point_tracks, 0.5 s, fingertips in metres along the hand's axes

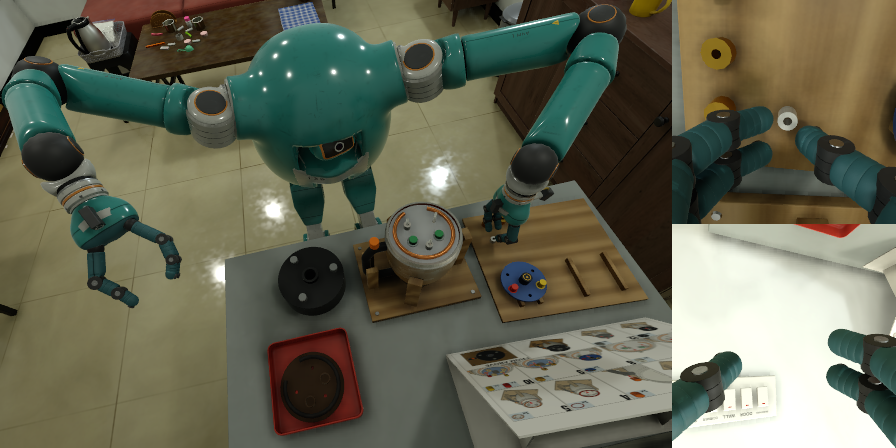R -283 90 529, 58 81 5, 78 -57 26, 50, tips 0 -34 146, 12 33 147, -12 33 147. L 375 17 811, 11 52 85, 19 82 -53, 13, tips 0 16 146, 12 -14 147, -12 -14 147. Base. Camera 784, -11 -53 -84
0: (100.4, 218.5, 0.523)
1: (127.8, 296.9, 0.520)
2: (169.7, 268.5, 0.538)
3 thumb: (0.000, -0.034, 0.146)
4 index: (0.012, 0.033, 0.147)
5 middle: (-0.012, 0.033, 0.147)
10: (512.4, 200.5, 0.709)
11: (499.1, 236.1, 0.802)
12: (493.0, 224.3, 0.819)
13 thumb: (0.000, 0.016, 0.146)
14 index: (0.012, -0.014, 0.147)
15 middle: (-0.012, -0.014, 0.147)
base: (0.000, 0.000, 0.000)

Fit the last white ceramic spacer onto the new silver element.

0: (100.6, 218.6, 0.523)
1: (128.0, 296.9, 0.521)
2: (169.8, 268.6, 0.538)
10: (509.5, 210.0, 0.729)
11: (496.8, 243.7, 0.821)
12: (490.9, 232.1, 0.839)
15 middle: (-0.012, -0.015, 0.146)
